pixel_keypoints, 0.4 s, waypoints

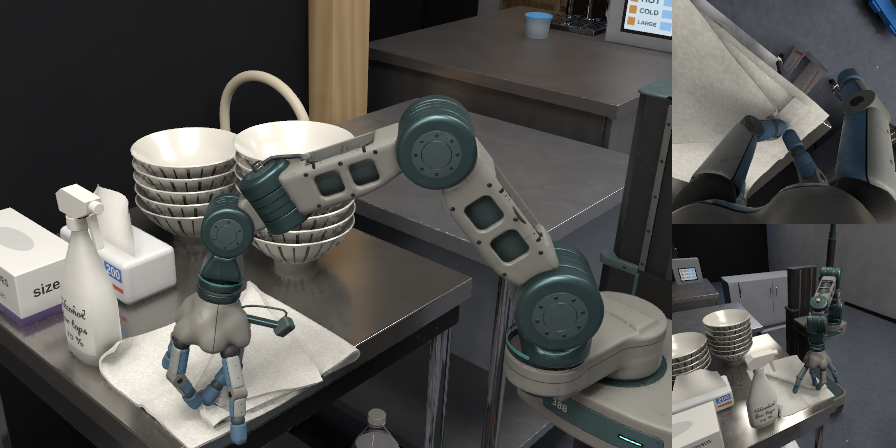R -188 241 1181, -19 92 34, -77 8 -63, 0, tips 0 -8 158, 97 0 156, 0 10 157, -97 0 156. Camera 1583, 1 -90 -43

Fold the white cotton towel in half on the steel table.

R377646498375753501355761494t500486500i523500486m500512500r477500486
